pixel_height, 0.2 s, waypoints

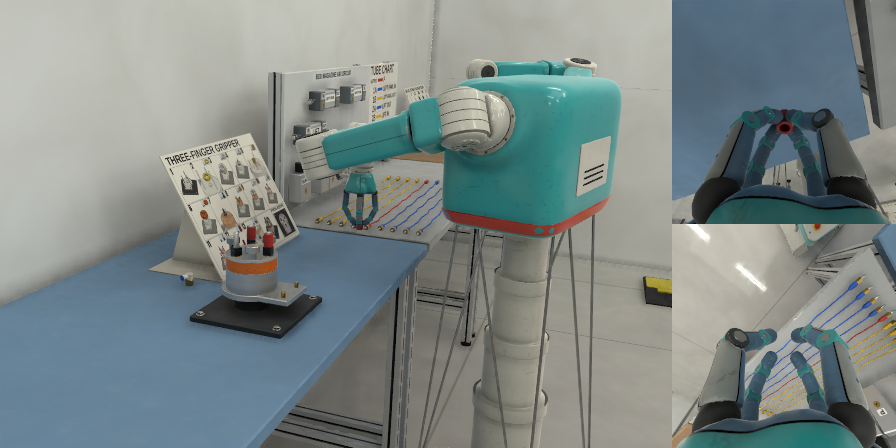R 404 309 1979, 0 100 0, -91 0 40, 26, tips 0 -20 123, 20 0 123, 0 20 123, -20 0 123. L 74 462 1729, 0 100 0, 8 0 100, 11, tips 0 12 122, 11 0 123, 0 -12 123, -13 0 123. Base. Camera 536, 1 26 96, 100 -3 0

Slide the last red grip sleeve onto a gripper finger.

R474148227500500500501t500500500i501500501m500500500r500500500 L350213101500494500489t500487492i480500487m500520488r520500488 B500500500
